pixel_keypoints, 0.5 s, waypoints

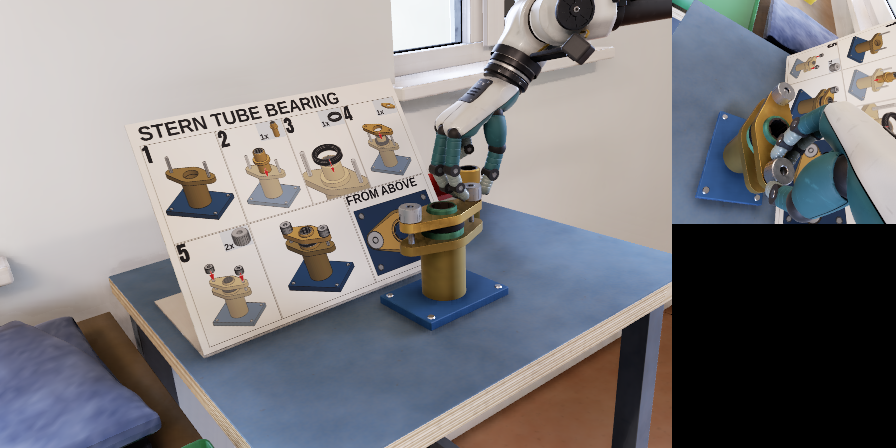R 177 -48 776, 8 93 35, -95 18 -24, 20, tips 14 30 124, 23 63 125, 7 65 125, -10 42 56, -22 42 51. Base. Camera 383, -9 -93 -34

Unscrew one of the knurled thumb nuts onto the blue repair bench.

R632304500638439503627446497t501516495i499495498m500491497r500501500l501500500 B500500500
